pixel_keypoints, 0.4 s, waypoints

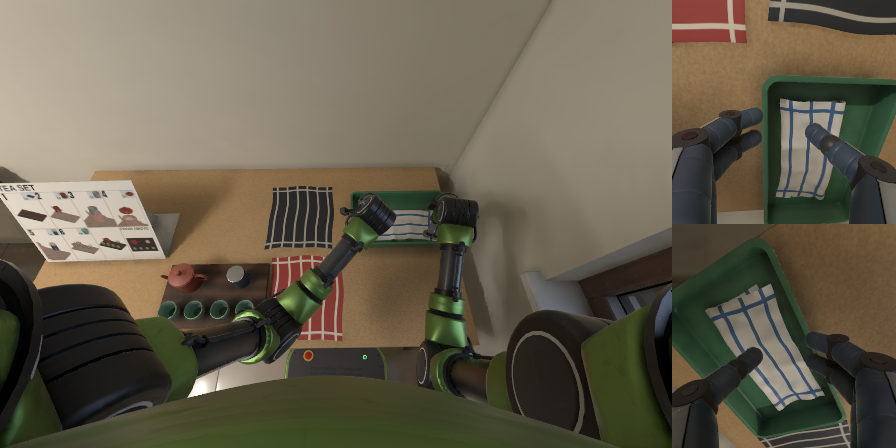R 313 4 857, 0 40 91, -34 86 -38, 39, tips 0 -29 146, 12 28 147, -12 28 147. L 97 6 856, 0 40 91, 3 -91 40, 39, tips 0 29 146, 12 -28 147, -12 -28 146. Base. Camera 1655, 0 -48 -88

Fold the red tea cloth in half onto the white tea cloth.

R600481491589493494585520488t500497500i500503500m500503500 L525482491521493494522522488t500503500i500497500m500497500 B500500500
